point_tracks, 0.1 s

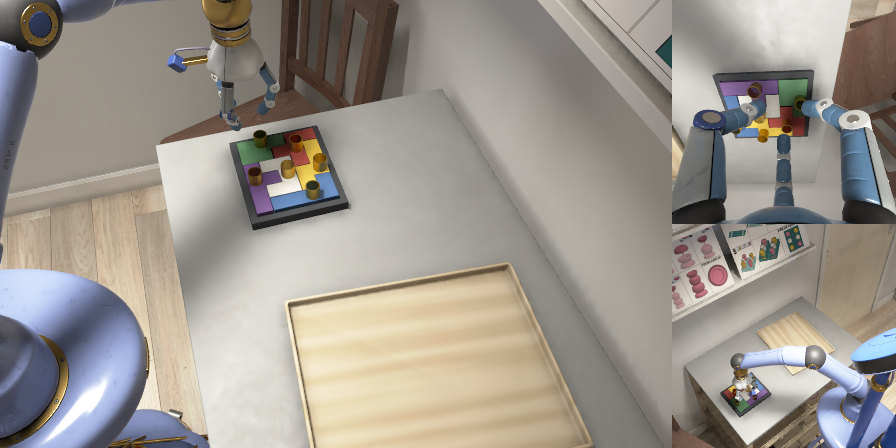R -159 -193 1054, -1 61 79, 26 -76 59, 47, tips 0 -32 147, 27 16 147, -27 16 146. Base. Camera 864, 1 -61 -79
0: (233.2, 50.8, 0.959)
1: (234.8, 122.6, 1.034)
2: (248.7, 96.8, 1.074)
3: (0.000, -0.032, 0.147)
4: (0.027, 0.016, 0.147)
5: (-0.027, 0.016, 0.146)
base: (0.000, 0.000, 0.000)

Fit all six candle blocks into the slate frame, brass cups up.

0: (222.0, 54.0, 0.928)
1: (223.6, 129.0, 1.001)
2: (239.4, 100.7, 1.044)
3: (0.000, -0.034, 0.147)
4: (0.029, 0.016, 0.146)
5: (-0.029, 0.017, 0.146)
